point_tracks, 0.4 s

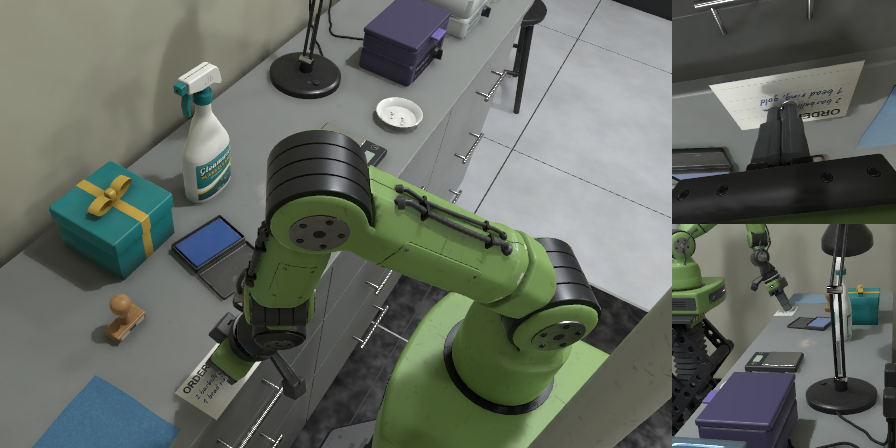R -173 207 915, -47 42 78, -47 63 -62, 6. Camera 855, 11 -66 -75
0: (248.6, 338.5, 0.821)
1: (225.1, 353.7, 0.923)
2: (215.2, 366.7, 0.907)

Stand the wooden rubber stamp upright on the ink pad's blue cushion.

0: (248.4, 336.6, 0.817)
1: (227.1, 348.8, 0.922)
2: (212.2, 368.5, 0.898)
